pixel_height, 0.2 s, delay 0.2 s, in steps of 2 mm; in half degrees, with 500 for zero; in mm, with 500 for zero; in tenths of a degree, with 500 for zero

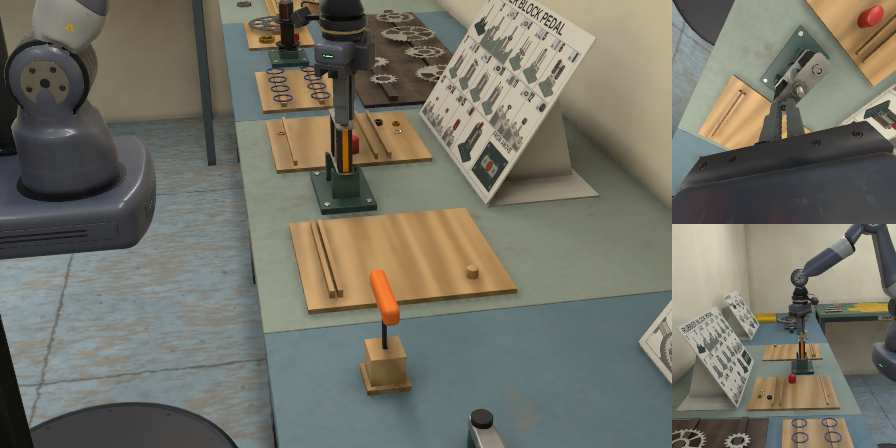R 5 454 1205, 0 100 0, 41 0 91, 10. Base. Camera 1456, -1 47 88, 100 2 0

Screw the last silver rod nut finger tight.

R344112502500500500497 B500500500
